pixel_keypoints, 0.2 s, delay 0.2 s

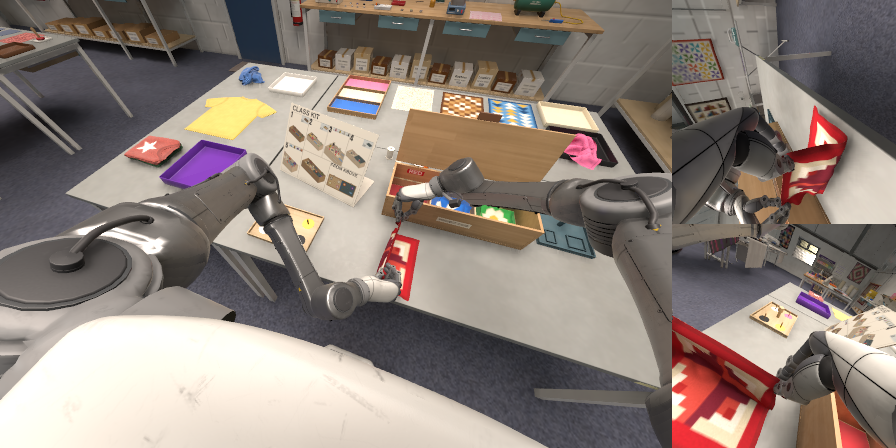R 226 -22 780, -13 69 71, -94 -32 14, 0, tips 18 47 134, 25 57 136, 5 51 135, -11 52 131. L 145 146 665, 26 -35 90, -94 -32 14, 0, tips 18 -46 134, 24 -57 136, 7 -51 135, -11 -51 131. Base. Head 20 54. Camera 744, 0 -58 -82

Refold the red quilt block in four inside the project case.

R589465511574501518570499516t502522490i496482492m500494497r500500500 L560622516554581516561584518t502477490i498516493m499506497
